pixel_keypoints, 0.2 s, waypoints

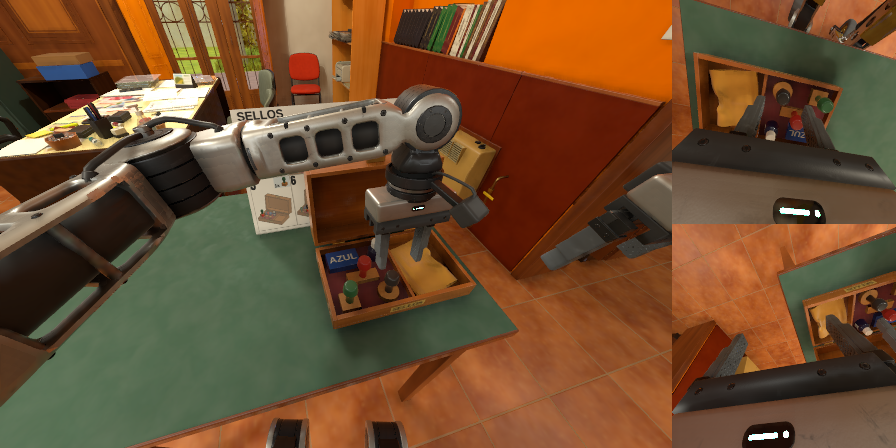R 335 38 289, -4 57 82, -99 11 -12, 110. L 104 53 368, 4 81 58, -97 17 -18, 52. Base. Camera 426, 0 -73 -68

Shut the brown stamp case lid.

R879444501 L580406423543521451585509453 B500500500
